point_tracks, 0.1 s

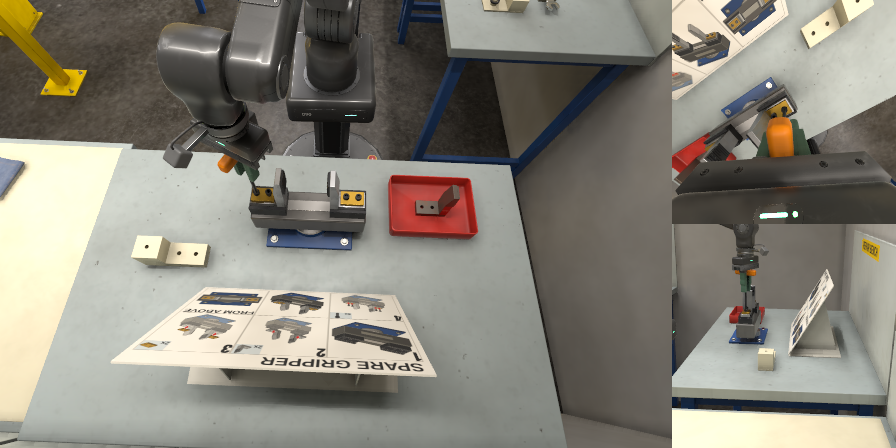R -160 -96 575, -2 39 92, -88 -45 17, 17. Camera 719, 2 -39 -92
0: (226.6, 124.4, 0.465)
1: (254.5, 174.1, 0.572)
2: (237.5, 165.4, 0.578)

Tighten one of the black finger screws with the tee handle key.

0: (226.3, 125.3, 0.466)
1: (248.5, 174.2, 0.574)
2: (243.8, 165.9, 0.580)
